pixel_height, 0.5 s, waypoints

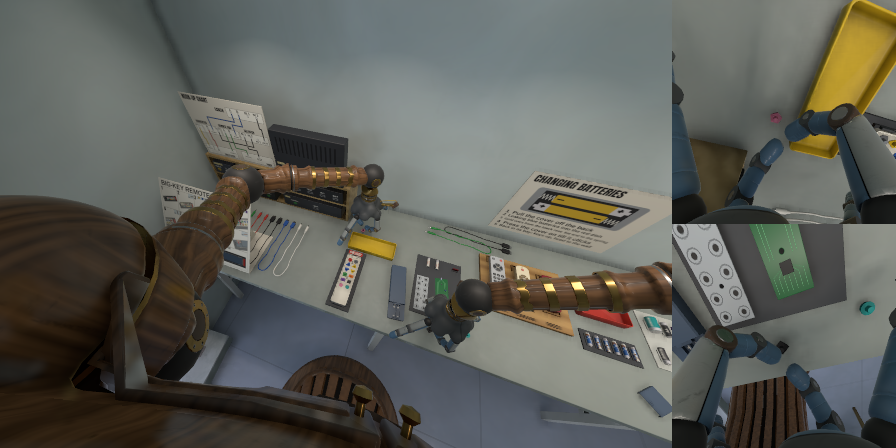R 324 801 189, 0 100 0, 17 0 -99, 16, tips 0 -18 162, 146 0 157, 0 18 163, -146 0 158. L 122 788 604, -1 100 -1, 67 0 -74, 11, tips 0 15 163, 146 0 158, 0 -15 163, -146 0 157. Base. Head 20 52. Camera 839, 0 79 62, 100 0 0

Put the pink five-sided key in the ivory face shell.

R433327038500500500499t500500500i500500500m500500500r501500500 L363226035502500500499t500500500i500500500m500500500r499500499 B500500500 E499500
